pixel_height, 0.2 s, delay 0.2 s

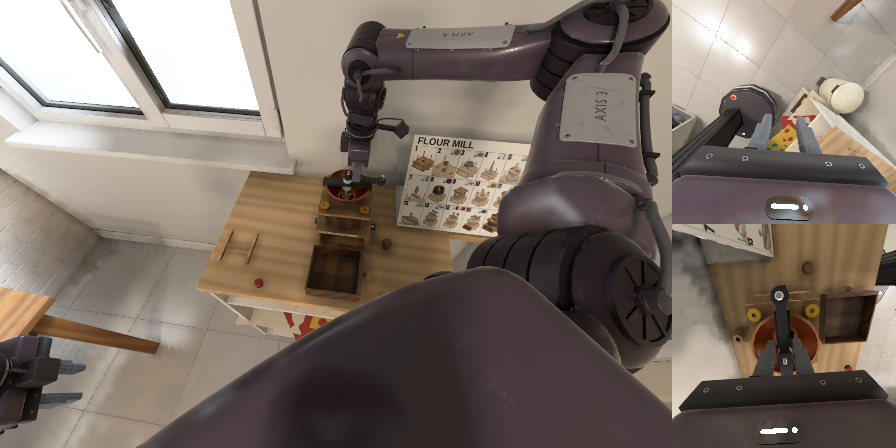R 57 462 473, 0 100 0, -12 0 -99, 24. L -453 501 5, 0 100 0, -39 -1 92, 35. Base. Head -33 56. Camera 713, 0 83 56, 100 0 0

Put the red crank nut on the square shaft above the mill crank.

R357163289500487500500 L071382212500500500500 B500500500
